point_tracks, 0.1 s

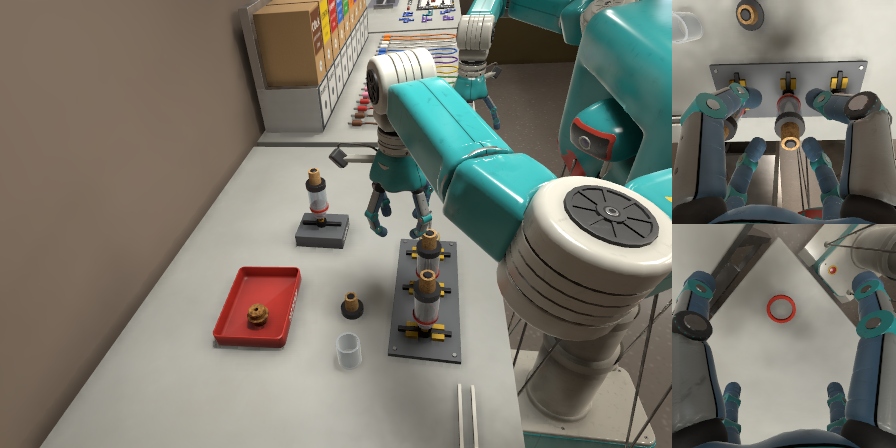R 319 -243 996, 10 77 63, -20 63 -75, 126, tips 0 -73 123, 72 0 123, 0 72 123, -72 0 123. L 98 -6 620, 10 78 62, -53 -49 69, 52, tips 0 32 123, 33 0 124, 0 -32 123, -33 0 123. Base. Camera 564, -10 -77 -63
0: (469.8, 75.4, 0.921)
1: (463.2, 111.7, 1.051)
2: (465.8, 138.3, 0.941)
3: (0.000, -0.073, 0.123)
4: (0.072, 0.000, 0.123)
5: (0.000, 0.072, 0.123)
6: (-0.072, 0.000, 0.123)
10: (399.3, 149.7, 0.545)
11: (384.8, 208.4, 0.644)
12: (414.8, 231.0, 0.595)
13: (0.000, 0.032, 0.123)
14: (0.033, 0.000, 0.124)
15: (0.000, -0.032, 0.123)
16: (-0.033, 0.000, 0.123)
base: (0.000, 0.000, 0.000)

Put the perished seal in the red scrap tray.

10: (414.6, 134.5, 0.571)
11: (398.6, 193.0, 0.671)
12: (428.4, 213.5, 0.621)
13: (0.000, 0.033, 0.123)
14: (0.033, 0.000, 0.123)
15: (0.000, -0.033, 0.123)
16: (-0.032, 0.000, 0.123)
